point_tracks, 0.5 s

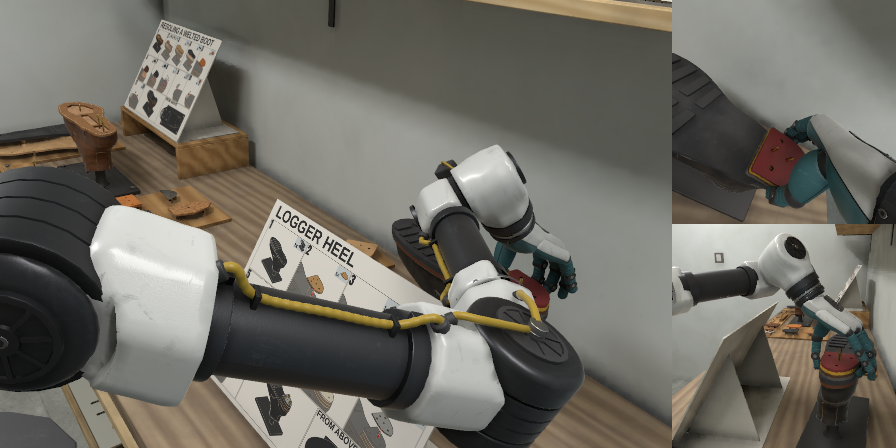R 260 99 872, -4 90 44, 88 -18 45, 65, tips 13 7 124, 22 88 126, 4 85 125, -13 107 121, -28 104 102. Base. Camera 658, 4 -90 -44
0: (532.4, 216.9, 0.819)
1: (494.7, 299.5, 0.853)
2: (538.7, 285.6, 0.891)
3: (0.013, 0.007, 0.124)
4: (0.022, 0.088, 0.126)
5: (0.004, 0.085, 0.125)
6: (-0.013, 0.107, 0.121)
7: (-0.028, 0.104, 0.102)
base: (0.000, 0.000, 0.000)

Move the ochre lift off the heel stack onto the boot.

0: (533.6, 208.7, 0.813)
1: (500.4, 290.7, 0.852)
2: (535.3, 279.9, 0.882)
3: (0.015, 0.012, 0.124)
4: (0.022, 0.086, 0.127)
5: (0.005, 0.079, 0.125)
